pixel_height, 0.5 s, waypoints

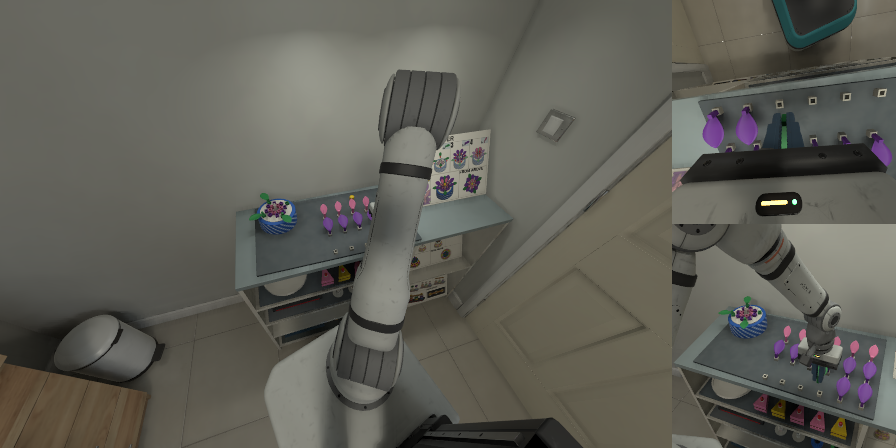R 176 630 557, 1 100 -5, -97 0 -23, 7. Camera 724, 0 73 68, 100 0 0

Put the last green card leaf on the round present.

R348210140501540500493
